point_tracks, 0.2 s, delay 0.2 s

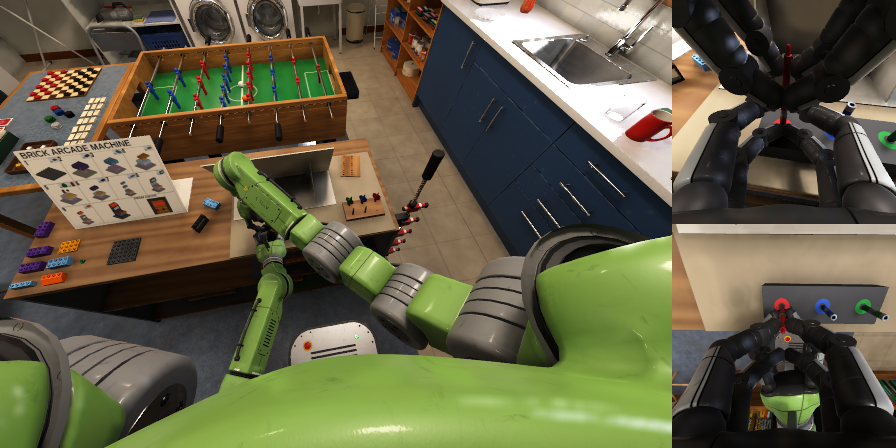R -240 0 756, 0 49 87, 98 -19 11, 1, tips 19 -9 147, 18 8 146, -18 6 146, -18 -5 146. L -242 23 808, -30 -61 74, 95 -27 16, 4, tips 18 10 146, 18 -10 146, -18 -7 146, -18 5 146. Base. Camera 1545, 0 -49 -87
0: (252.5, 202.6, 0.652)
1: (260.7, 223.6, 0.755)
2: (267.1, 222.4, 0.757)
3: (0.019, -0.009, 0.147)
4: (0.018, 0.008, 0.146)
5: (-0.018, 0.006, 0.146)
6: (-0.018, -0.005, 0.146)
10: (270.8, 253.0, 0.720)
11: (271.3, 228.6, 0.810)
12: (264.7, 230.4, 0.806)
13: (0.018, 0.010, 0.146)
14: (0.018, -0.010, 0.146)
15: (-0.018, -0.007, 0.146)
16: (-0.018, 0.005, 0.146)
base: (0.000, 0.000, 0.000)

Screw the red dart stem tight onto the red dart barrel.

0: (247.4, 201.1, 0.654)
1: (257.5, 219.8, 0.762)
2: (261.0, 223.4, 0.755)
3: (0.019, -0.001, 0.143)
4: (0.018, -0.005, 0.142)
5: (-0.018, -0.003, 0.141)
6: (-0.018, 0.004, 0.141)
10: (270.8, 253.0, 0.720)
11: (270.8, 228.7, 0.810)
12: (265.3, 230.2, 0.807)
13: (0.018, 0.006, 0.145)
14: (0.018, -0.003, 0.144)
15: (-0.018, -0.001, 0.143)
16: (-0.018, -0.001, 0.143)
